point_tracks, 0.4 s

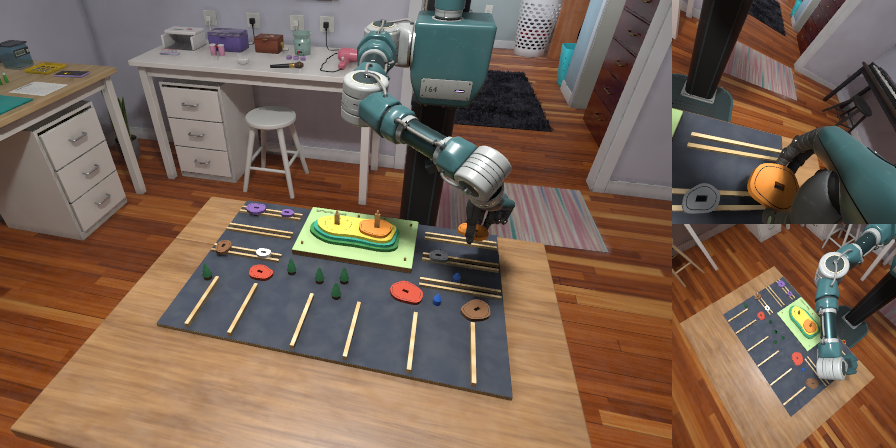R 303 15 912, -1 80 60, 63 -46 63, 43, tips 15 18 124, 23 75 126, 6 76 125, -10 42 56, -22 42 51. Camera 667, 0 -80 -60
0: (487.8, 182.3, 0.840)
1: (469.1, 237.1, 0.892)
2: (481.3, 223.3, 0.931)
3: (0.015, 0.018, 0.124)
4: (0.023, 0.075, 0.126)
5: (0.006, 0.076, 0.125)
6: (-0.010, 0.042, 0.056)
7: (-0.022, 0.042, 0.051)

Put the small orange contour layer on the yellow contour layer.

0: (472.9, 169.6, 0.833)
1: (453.8, 222.1, 0.896)
2: (469.7, 214.8, 0.916)
3: (0.016, 0.031, 0.122)
4: (0.023, 0.068, 0.125)
5: (0.006, 0.069, 0.123)
6: (-0.011, 0.043, 0.056)
7: (-0.021, 0.042, 0.051)
